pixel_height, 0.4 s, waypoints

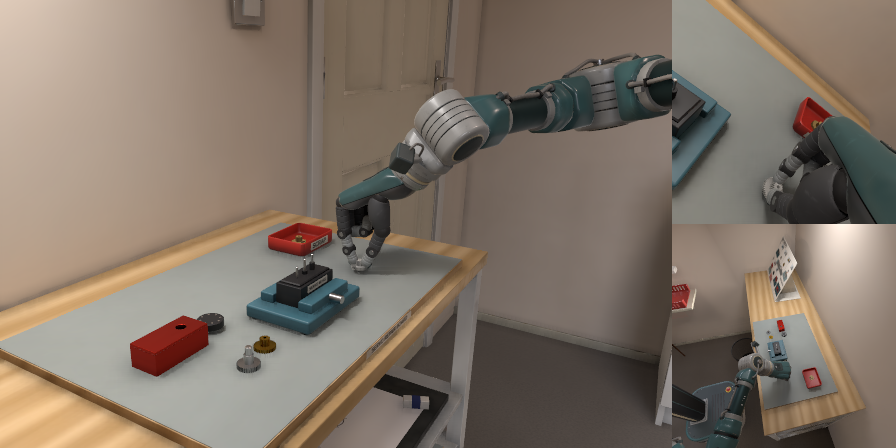R 39 284 749, -4 100 2, -86 -5 51, 0, tips 15 36 124, 17 56 126, 7 43 66, -9 40 58, -21 39 53. Base. Camera 318, 1 30 95, 100 -2 0

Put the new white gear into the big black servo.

R356231074500500500501t500503499i500495498m500501500r499502500l500502500
